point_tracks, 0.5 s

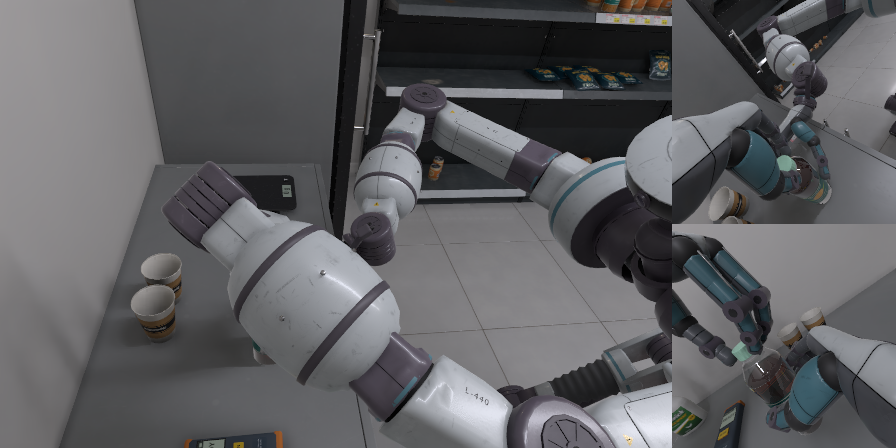R -118 169 818, -38 83 -41, -92 -30 26, 63, tips 23 15 154, 30 99 155, 6 99 154. L -111 92 752, -7 79 61, -27 58 -77, 26, tips 29 -31 153, 31 -79 155, 5 -76 154. Camera 1618, 7 -78 -62
0: (297.4, 259.2, 0.867)
1: (290.3, 324.4, 0.807)
2: (249.7, 308.3, 0.829)
3: (0.023, 0.015, 0.154)
4: (0.030, 0.099, 0.155)
5: (0.006, 0.099, 0.154)
10: (266.7, 221.8, 0.678)
11: (263.0, 287.9, 0.734)
12: (273.6, 269.5, 0.770)
13: (0.029, -0.031, 0.153)
14: (0.031, -0.079, 0.155)
15: (0.005, -0.076, 0.154)

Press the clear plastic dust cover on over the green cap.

0: (307.1, 237.8, 0.888)
1: (307.7, 302.2, 0.825)
2: (255.0, 282.4, 0.853)
3: (0.022, 0.002, 0.154)
4: (0.030, 0.114, 0.155)
5: (0.006, 0.115, 0.155)
10: (267.2, 203.4, 0.666)
11: (264.6, 280.0, 0.709)
12: (273.3, 247.3, 0.771)
13: (0.022, -0.016, 0.153)
14: (0.030, -0.097, 0.155)
15: (0.006, -0.097, 0.154)
